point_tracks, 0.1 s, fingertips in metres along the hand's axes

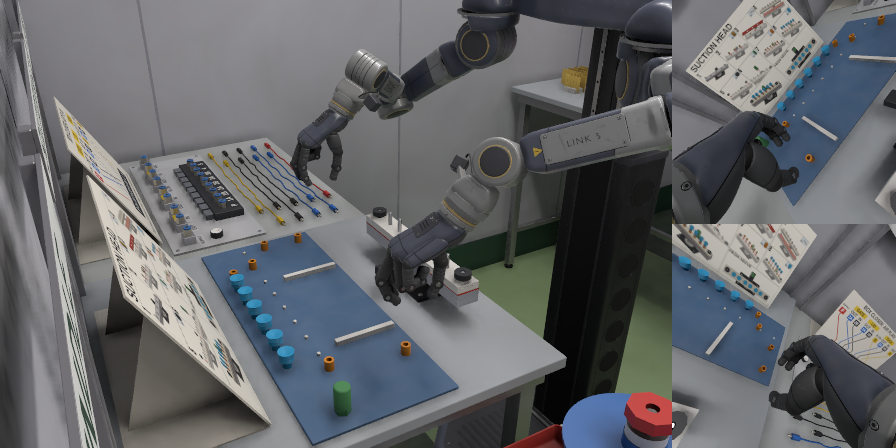R -34 -100 1280, 3 89 45, -94 18 -28, 42, tips 15 18 124, 23 75 126, 6 75 125, -10 41 64, -21 39 59. L 118 104 923, 4 89 45, 100 -7 5, 42, tips 15 -18 124, 24 -75 125, 6 -75 125, -10 -41 65, -22 -40 59. Base. Camera 625, -3 -89 -45
0: (316.4, 120.4, 1.226)
1: (332.8, 173.2, 1.289)
2: (305.1, 177.8, 1.272)
3 thumb: (0.015, 0.018, 0.124)
4 index: (0.023, 0.075, 0.126)
5 middle: (0.006, 0.075, 0.125)
6 ring: (-0.010, 0.041, 0.064)
7 little: (-0.021, 0.039, 0.059)
10: (413.9, 220.6, 0.869)
11: (432.4, 289.7, 0.925)
12: (392.4, 292.9, 0.922)
13 thumb: (0.015, -0.018, 0.124)
14 index: (0.024, -0.075, 0.125)
15 middle: (0.006, -0.075, 0.125)
16 ring: (-0.010, -0.041, 0.065)
17 little: (-0.022, -0.040, 0.059)
base: (0.000, 0.000, 0.000)

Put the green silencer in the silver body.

0: (303.4, 122.3, 1.240)
1: (320.0, 174.2, 1.305)
2: (293.0, 179.5, 1.283)
4 index: (0.023, 0.076, 0.126)
6 ring: (-0.010, 0.041, 0.065)
10: (391.5, 236.3, 0.838)
11: (411.1, 305.7, 0.896)
12: (370.8, 311.7, 0.886)
16 ring: (-0.010, -0.040, 0.065)
17 little: (-0.022, -0.040, 0.058)
